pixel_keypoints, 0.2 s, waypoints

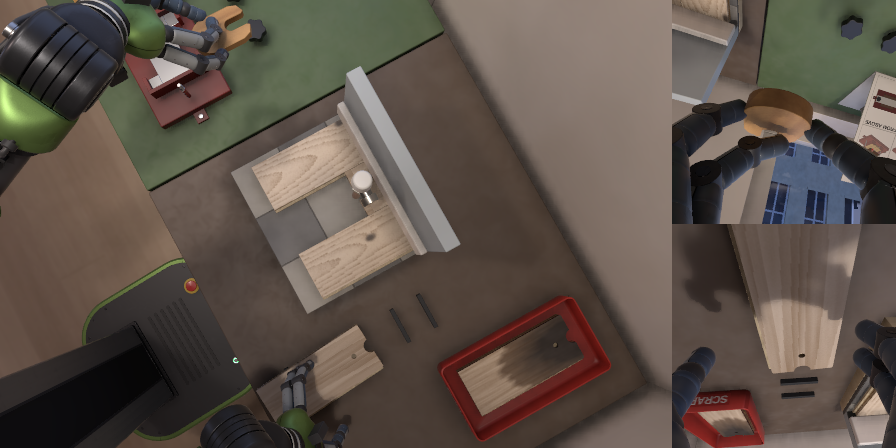R -23 300 789, 27 -16 95, -54 -84 1, 107, tips 0 -63 146, 12 61 147, -12 61 147. L -171 -259 615, 56 -26 78, -60 -78 17, 26, tips 0 24 145, 12 -35 146, -12 -3 139. Base. Camera 1708, 1 -5 -100

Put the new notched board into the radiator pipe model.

R439825512486810511446713511t500500500i500500500m500500500 L288197500364196498377220502t500477491i500540484m500500500 B500500500
